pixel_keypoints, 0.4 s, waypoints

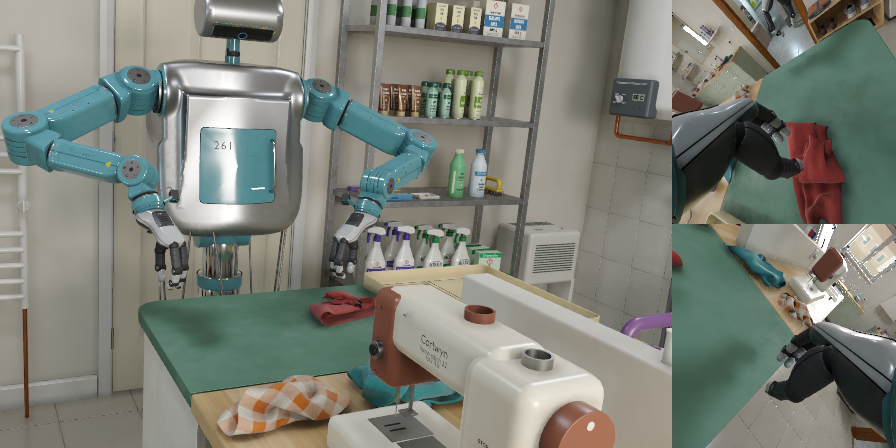R -334 109 1418, -7 97 21, 68 21 -71, 36, tips 15 21 124, 21 72 126, 4 72 126. L 20 107 1650, -8 97 21, 50 -15 85, 40, tips 15 -19 124, 21 -75 125, 4 -74 125. Base. Camera 1417, 7 -97 -21

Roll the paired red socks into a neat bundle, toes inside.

R335493500327576498339585501t500500500i500501500m500500500 L492518479501592475476596483t500500500i500500500m500500500 B500500500
